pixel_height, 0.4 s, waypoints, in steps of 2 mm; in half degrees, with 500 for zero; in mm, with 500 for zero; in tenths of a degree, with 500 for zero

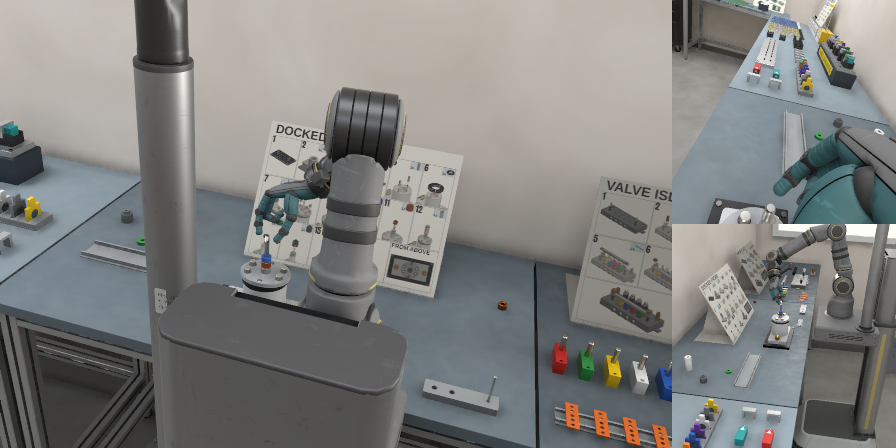R -66 554 951, -28 88 -39, -81 0 58, 16, tips 13 19 104, 13 59 105, 6 36 62. Base. Camera 1592, 5 48 87, 100 -9 0

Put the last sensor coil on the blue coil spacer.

R268227524500500500502t500498501i500502500m499500502 B500500500
